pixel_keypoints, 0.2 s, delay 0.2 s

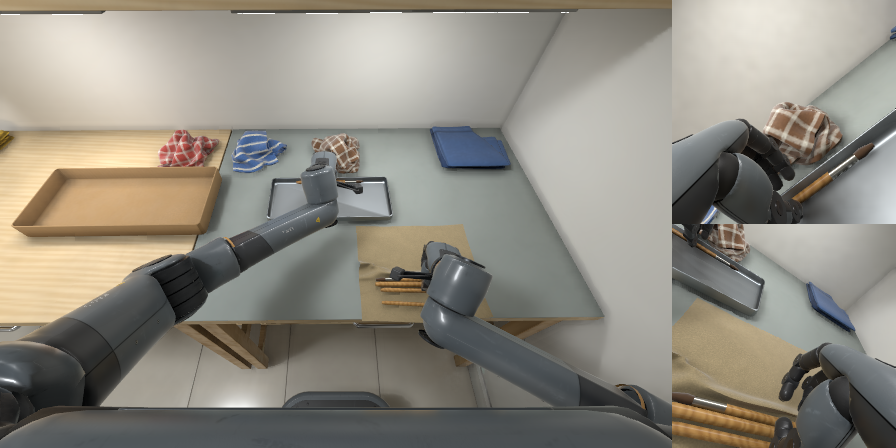R 201 113 639, 0 58 81, 34 -77 55, 7, tips 17 30 107, 25 63 109, 6 44 74, -13 40 66. L -20 -137 836, 0 27 96, 0 96 -27, 20, tips 17 -28 124, 25 -65 124, 6 -65 125, -13 -40 67. Base. Head 0 54. Camera 629, 0 -58 -81

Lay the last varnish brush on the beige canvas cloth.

R602510505585564501586545507t500499500i500500500m500500500r500500500 L491401494492438496492423494t500500499i500500500m500500500r500500500 B500500500
